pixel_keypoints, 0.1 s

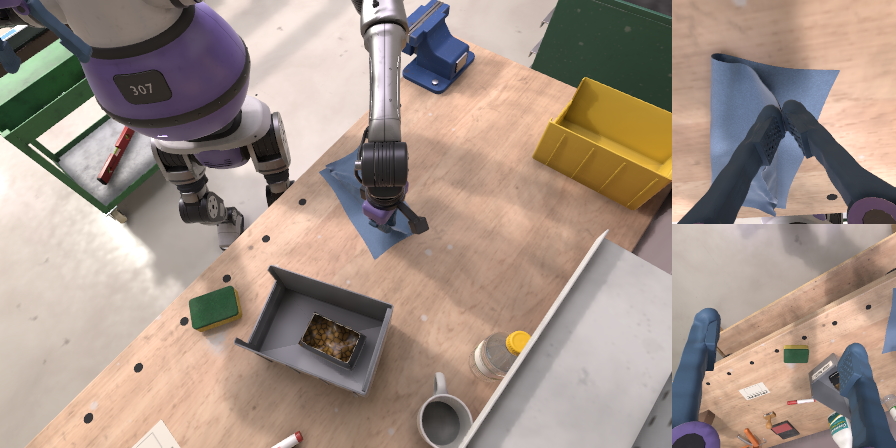R -432 -250 592, 11 45 88, 99 -11 -7, 100. L 102 -2 799, 13 43 89, -57 77 -29, 1. Camera 783, -11 -45 -89

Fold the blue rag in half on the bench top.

L541471496544510503549501499
